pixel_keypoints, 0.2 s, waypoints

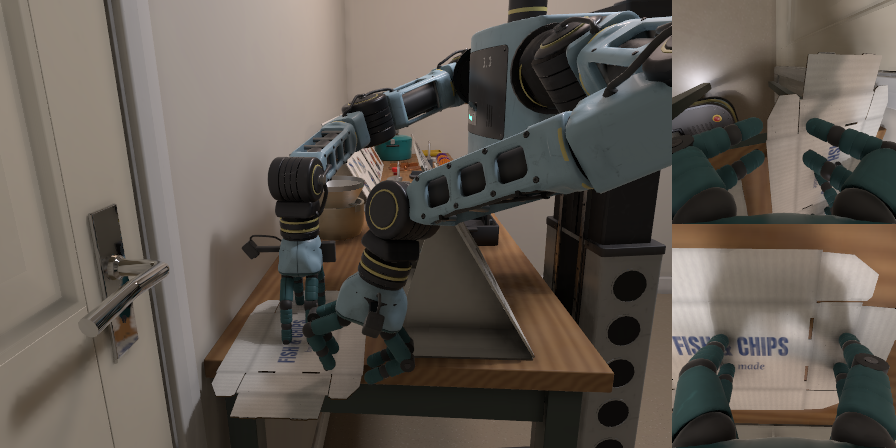R -49 146 775, 4 96 27, 8 -27 96, 112, tips 19 -66 131, 19 65 131, -19 66 131, -19 -66 131. L 16 187 614, -28 91 29, -95 -30 3, 37, tips 19 27 111, 19 -26 112, -19 -27 112, -19 27 111. Base. Camera 359, -4 -96 -27

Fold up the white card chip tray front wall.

R465539502464672510475621495t500499500i500492503m500487504r500505502 L541604504489716502536738503t500500500i500499500m500500500r500500500 B500500500
